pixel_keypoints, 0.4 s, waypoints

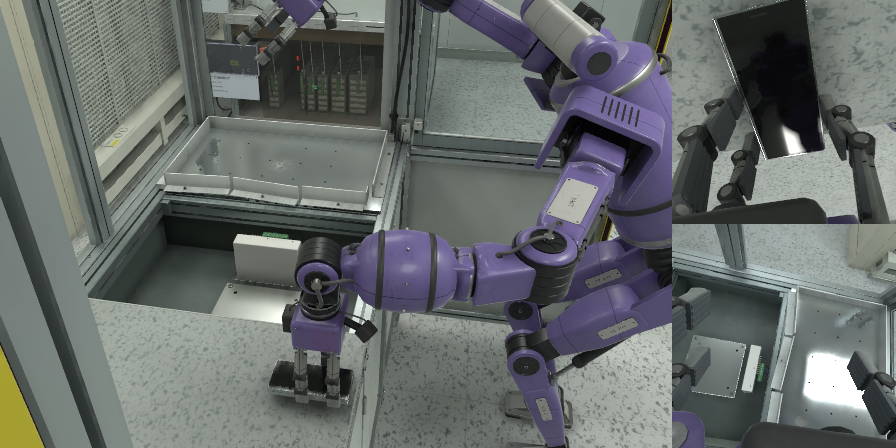R -165 -394 1373, -69 50 52, 19 -57 80, 128. L -23 266 1104, 1 82 57, 18 -57 80, 67. Camera 1693, 0 -82 -57

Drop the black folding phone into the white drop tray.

R460169500413244500433210500 L489594503493651497479693510
